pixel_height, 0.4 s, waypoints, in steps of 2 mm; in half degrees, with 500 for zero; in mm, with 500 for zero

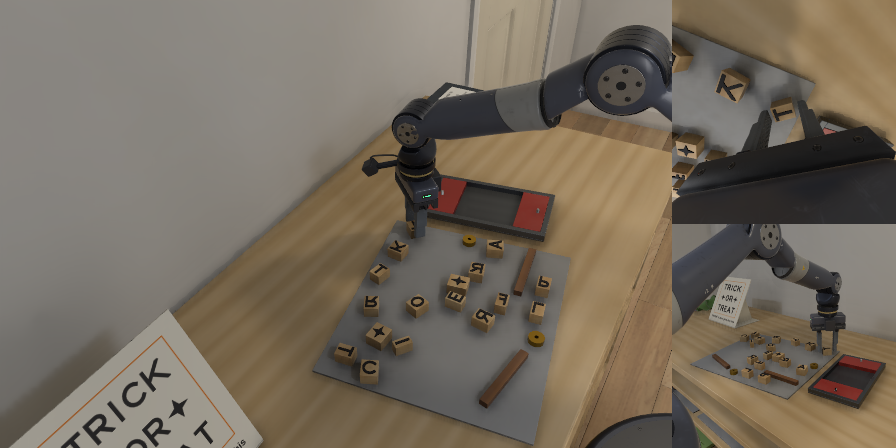R 103 723 874, 0 100 0, -24 0 97, 40. Camera 1553, -5 63 77, 100 7 0

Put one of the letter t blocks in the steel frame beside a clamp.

R414222416500500500480
